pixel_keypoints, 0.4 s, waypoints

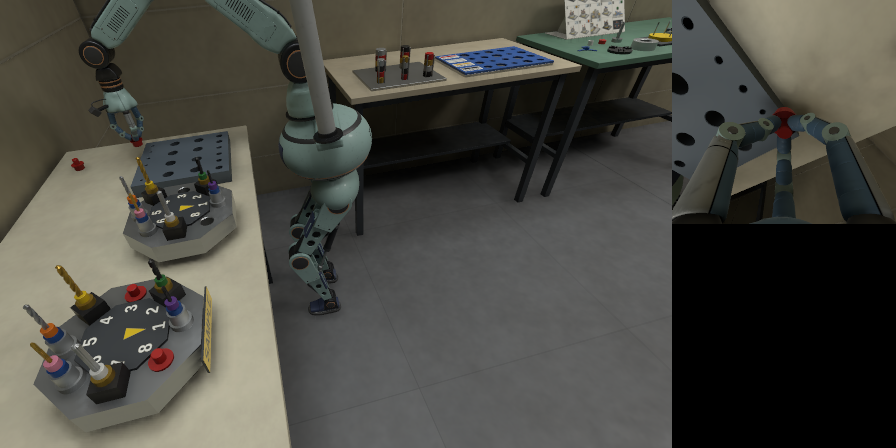R -658 -288 1155, 5 77 63, -65 -46 60, 11, tips 0 -12 146, 12 7 146, -13 8 146. Base. Camera 1437, -5 -77 -63

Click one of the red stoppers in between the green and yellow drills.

R291319438308378444306375439t500517490i479488485m522487485 B500500500
